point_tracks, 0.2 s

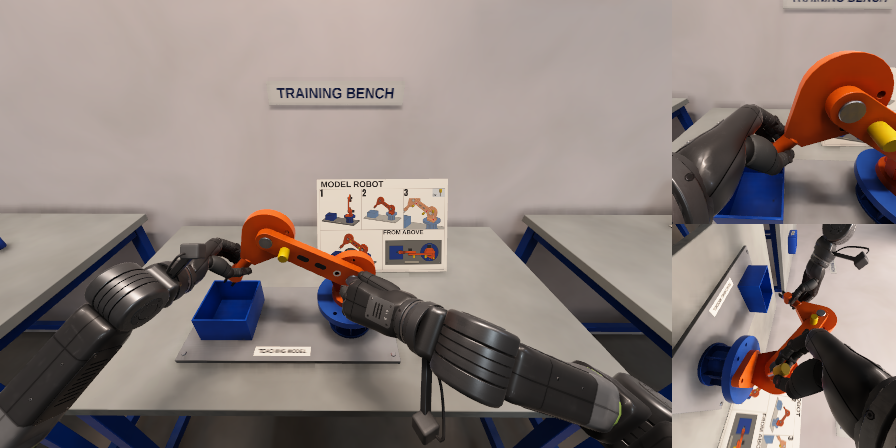R 55 140 458, 9 8 99, -96 -25 10, 12, tips 15 33 124, 24 60 125, 6 60 126, -10 43 56, -22 42 51. L -200 93 544, 55 39 73, 32 71 -62, 13, tips 15 -35 123, 22 -61 125, 5 -65 124, -12 -72 121, -28 -67 109. Base. Head 0 29. Camera 1368, 0 -84 -54
0: (366.9, 316.7, 0.339)
1: (372.6, 300.0, 0.457)
2: (355.7, 295.2, 0.460)
3: (0.015, 0.033, 0.124)
4: (0.024, 0.060, 0.125)
5: (0.006, 0.060, 0.126)
6: (-0.010, 0.043, 0.056)
7: (-0.022, 0.042, 0.051)
10: (191.8, 247.5, 0.456)
11: (245.5, 271.0, 0.533)
12: (244.2, 258.8, 0.554)
13: (0.015, -0.035, 0.123)
14: (0.022, -0.061, 0.125)
15: (0.005, -0.065, 0.124)
16: (-0.012, -0.072, 0.121)
17: (-0.028, -0.067, 0.109)
base: (0.000, 0.000, 0.000)
head: (-0.002, 0.500)

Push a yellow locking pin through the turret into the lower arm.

0: (358.8, 328.4, 0.340)
1: (363.2, 298.1, 0.459)
2: (352.7, 296.0, 0.460)
3: (0.016, 0.043, 0.121)
4: (0.022, 0.055, 0.123)
5: (0.006, 0.054, 0.123)
7: (-0.021, 0.042, 0.051)
10: (191.2, 247.3, 0.455)
11: (245.0, 268.3, 0.537)
12: (244.2, 261.0, 0.549)
13: (0.020, -0.067, 0.107)
14: (0.020, -0.044, 0.118)
15: (0.005, -0.058, 0.122)
16: (-0.012, -0.068, 0.120)
17: (-0.025, -0.064, 0.108)
